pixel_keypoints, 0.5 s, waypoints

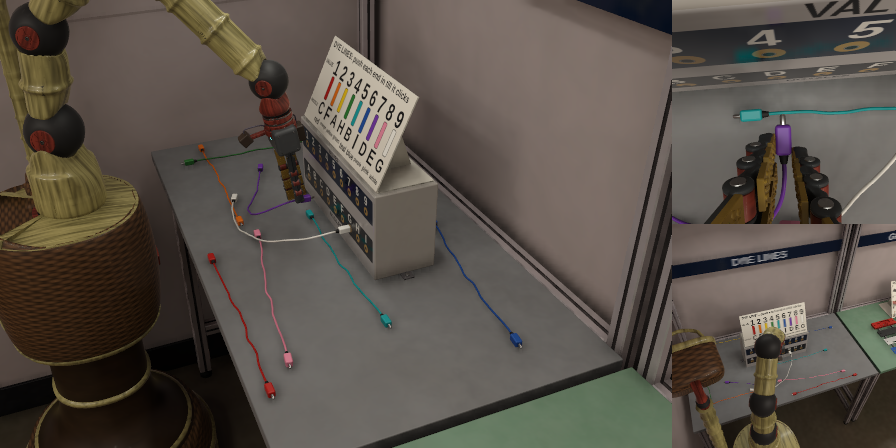R -89 -72 1636, 18 81 57, 33 49 -81, 13. Base. Camera 1737, -3 -85 -52

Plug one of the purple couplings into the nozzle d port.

R457394511467458508469463514 B500500500
